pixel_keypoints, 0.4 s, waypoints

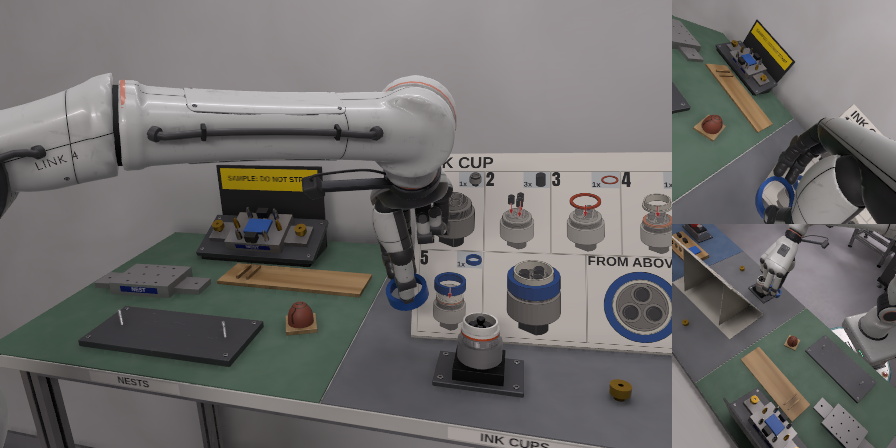R 96 76 796, 16 89 42, -1 -43 90, 40, tips 21 35 176, 33 96 177, 9 97 177, -15 61 80, -31 60 72. Camera 1350, -6 -94 -33

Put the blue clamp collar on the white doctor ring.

R616468457624604458609582444t501506498i500498500m500498500r501501500l501499500
